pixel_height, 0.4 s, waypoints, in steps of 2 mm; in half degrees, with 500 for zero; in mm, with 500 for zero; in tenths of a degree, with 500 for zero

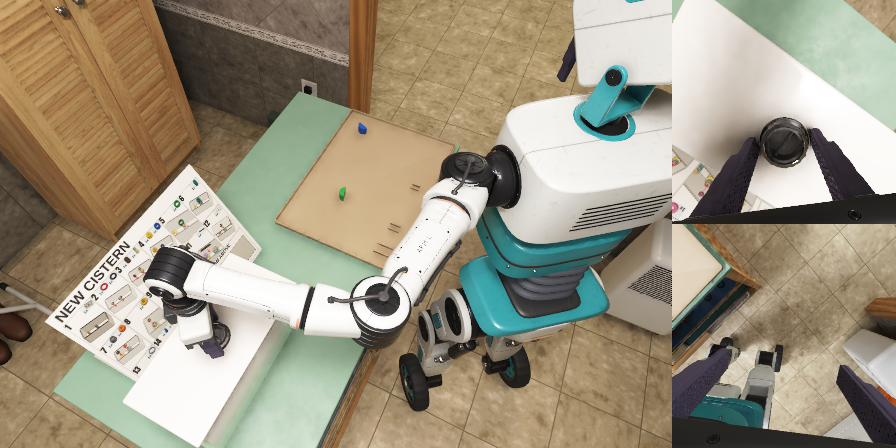R 591 670 875, 0 100 0, 98 0 21, 128. L -238 831 299, 0 100 0, 29 0 -96, 63. Base. Camera 1849, 0 83 55, 100 0 0

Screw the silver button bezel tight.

R589070589 L213334509500400500500 B500500500
